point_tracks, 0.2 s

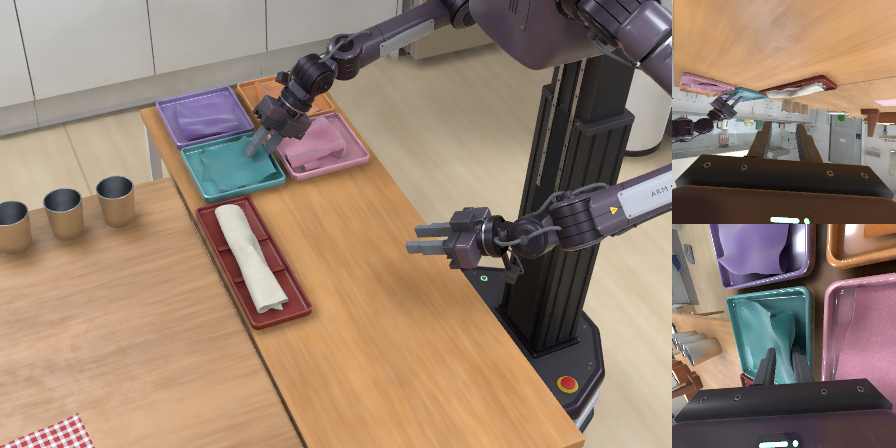R -165 -147 2120, -58 73 35, 71 25 66, 22. L 141 26 1747, -85 4 53, -40 60 -69, 34. Base. Camera 1339, 3 -74 -67
0: (288.5, 107.6, 2.078)
1: (248.0, 149.2, 2.106)
2: (263.5, 155.2, 2.134)
10: (481.9, 236.0, 1.683)
11: (411.8, 248.0, 1.728)
12: (422.8, 228.8, 1.765)
base: (0.000, 0.000, 0.000)

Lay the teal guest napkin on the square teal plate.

0: (290.0, 106.8, 2.078)
1: (249.6, 148.4, 2.106)
2: (265.0, 154.4, 2.134)
10: (482.0, 236.0, 1.683)
11: (411.9, 248.0, 1.728)
12: (422.8, 228.8, 1.765)
